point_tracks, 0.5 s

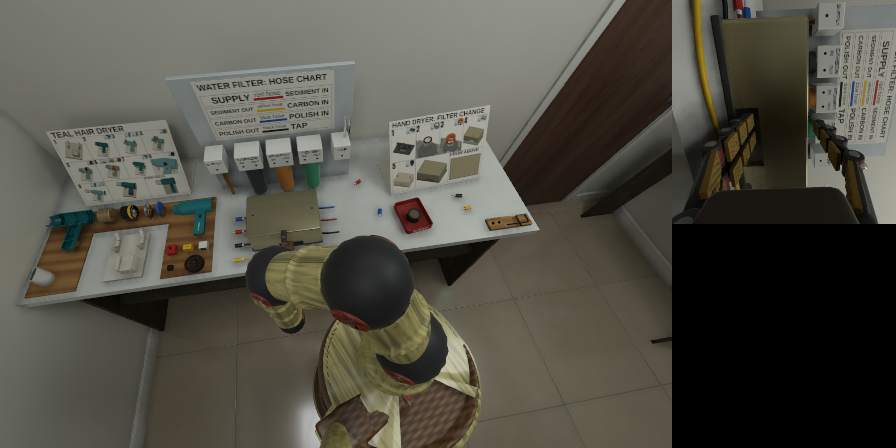R -180 61 1032, -15 -85 50, 1 -51 -86, 80. Head -32 59. Camera 991, 0 -51 -86
0: (287.2, 271.4, 0.971)
1: (286.8, 246.2, 1.075)
2: (282.8, 233.4, 0.988)
head: (-0.551, 1.028)

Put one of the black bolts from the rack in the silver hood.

0: (287.8, 276.0, 0.950)
1: (287.7, 251.5, 1.058)
2: (283.5, 237.4, 0.975)
